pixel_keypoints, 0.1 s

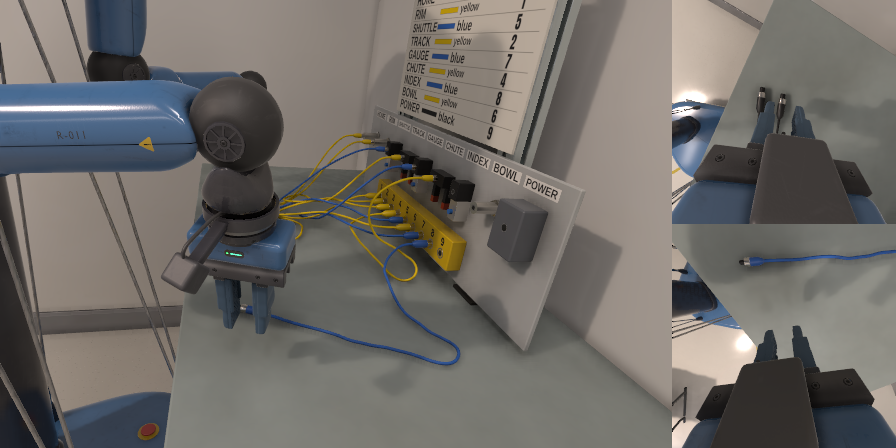R -100 103 460, -8 82 56, 99 15 -8, 25. L -277 -178 1126, -33 67 66, 84 -11 53, 27. Base. Camera 362, 12 -92 -38

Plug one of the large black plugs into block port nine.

R407504500 L407351501408404501391405501 B500500500
